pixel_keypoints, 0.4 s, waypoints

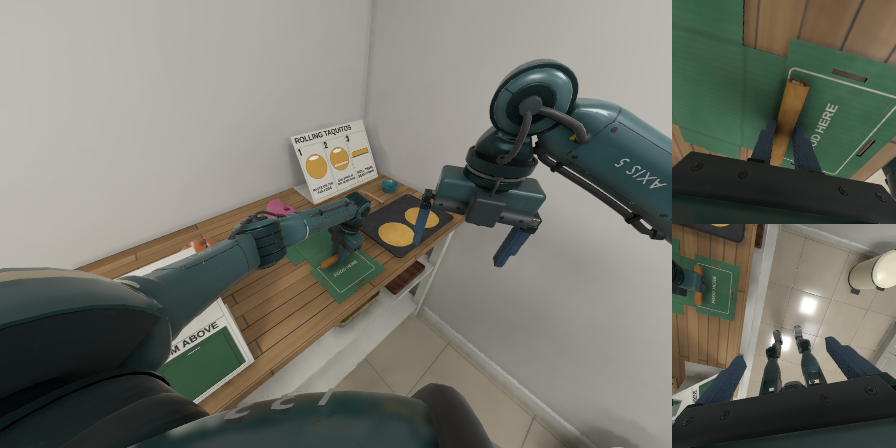R 192 36 356, 0 77 64, 92 25 -30, 110. L 5 105 749, -26 75 60, 63 61 -49, 24. Base. Camera 584, 0 -77 -64

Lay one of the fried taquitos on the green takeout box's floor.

L511505499507554494496536504 B500500500
